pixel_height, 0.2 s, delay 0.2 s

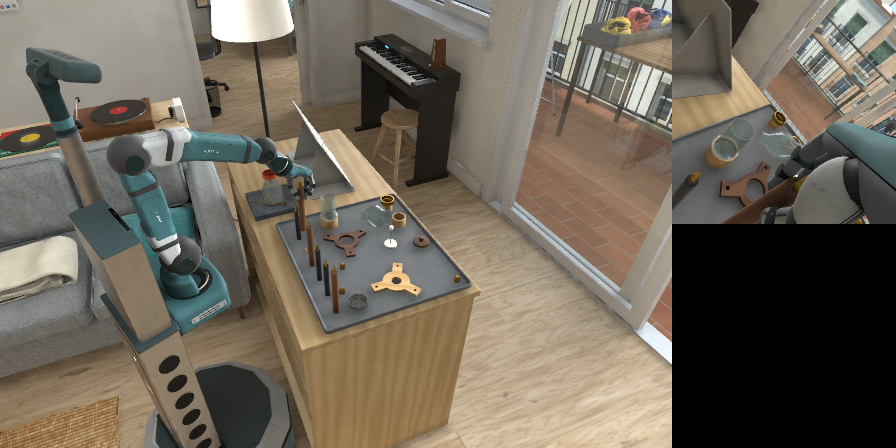R -142 847 1241, 0 100 0, 82 0 57, 11, tips 14 32 124, 22 60 125, 4 56 125. Base. Camera 1094, -2 62 79, 100 4 0

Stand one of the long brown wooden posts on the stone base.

R296171323500494500489t501513496i499491497m500497499 B500500500
